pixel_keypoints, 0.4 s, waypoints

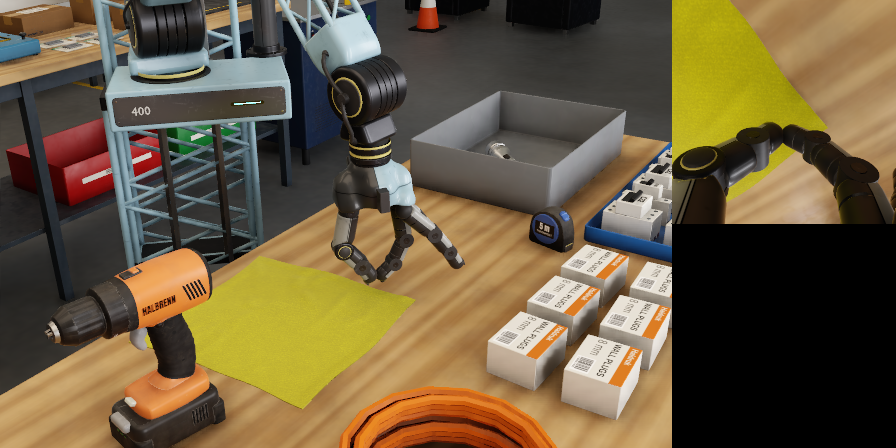R 61 67 1204, 7 90 44, 97 -16 18, 0, tips 0 -12 176, 30 117 164, 0 7 178, -30 116 164. Camera 641, -3 -90 -43

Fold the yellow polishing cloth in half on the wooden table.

R538460499527573497557565501t500481500i500507494m500522500r500507495
